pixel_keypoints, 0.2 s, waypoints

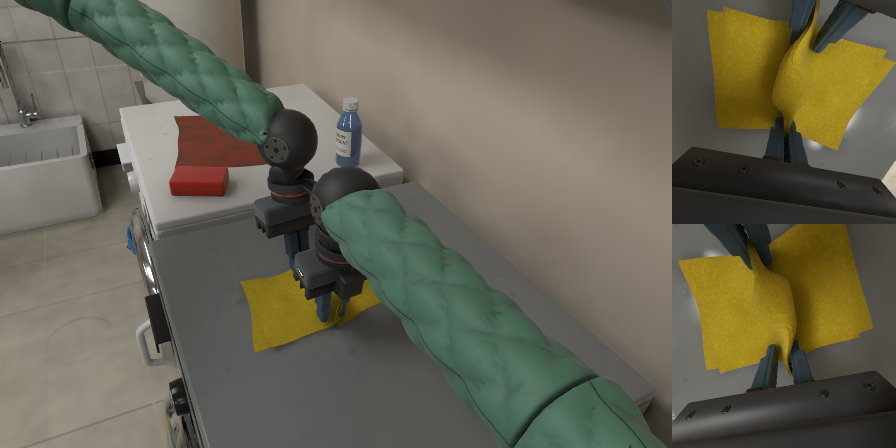R -7 127 754, -10 74 67, 88 -25 41, 18. L -61 63 827, 4 88 48, -85 28 -44, 4. Camera 560, 3 -82 -58

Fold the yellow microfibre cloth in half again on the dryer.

R500544510481633509503620509 L456457500457558502467553499
